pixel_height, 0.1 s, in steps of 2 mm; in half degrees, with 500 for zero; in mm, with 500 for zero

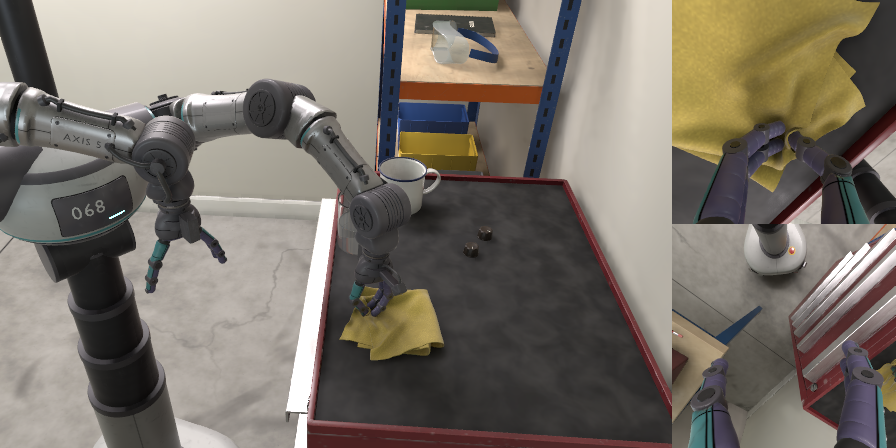R -189 483 586, 0 100 0, 76 0 65, 83, tips 0 -50 96, 8 49 97, -8 49 97. L 55 600 640, -4 100 -2, -90 -5 -43, 1, tips 0 8 96, 8 -5 97, -8 -5 96. Camera 1573, 0 57 82, 100 -1 0

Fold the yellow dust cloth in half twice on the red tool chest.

R185268545 L370308486500500500499t500495500i500505500m500504500
